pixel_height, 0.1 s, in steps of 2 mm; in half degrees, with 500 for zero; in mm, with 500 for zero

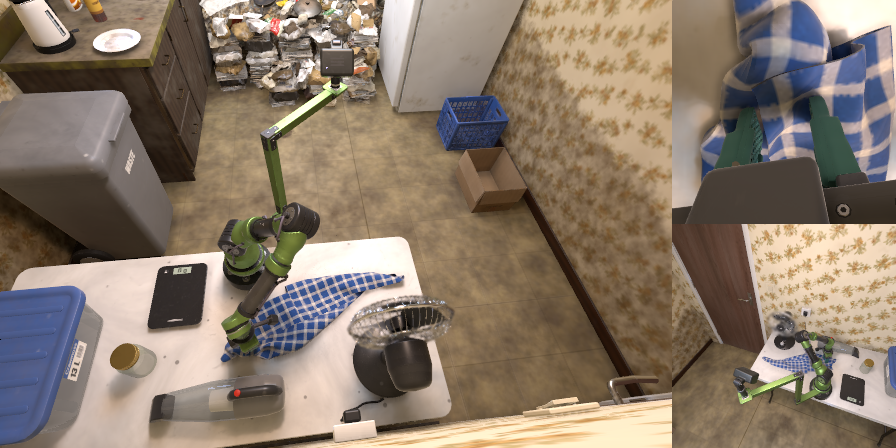R -237 1049 249, -5 100 7, -55 -8 83, 39. Camera 1819, 2 84 55, 100 -3 0

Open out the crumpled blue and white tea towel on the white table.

R249338385500500500490
